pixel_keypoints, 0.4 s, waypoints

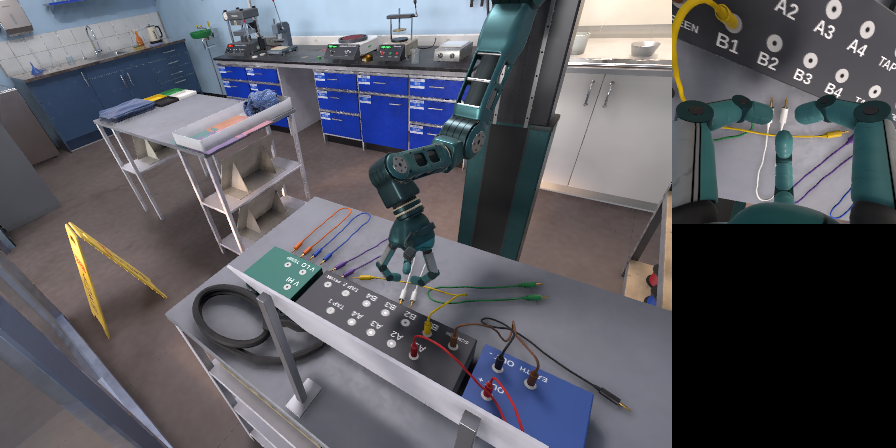R 155 123 756, -2 89 45, -72 -33 61, 25, tips 0 -21 137, 18 10 137, -17 10 136. Base. Camera 1503, -12 -79 -60

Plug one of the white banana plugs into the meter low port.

R574506569573580563552570542t500500500i500500500m500500500 B500500500
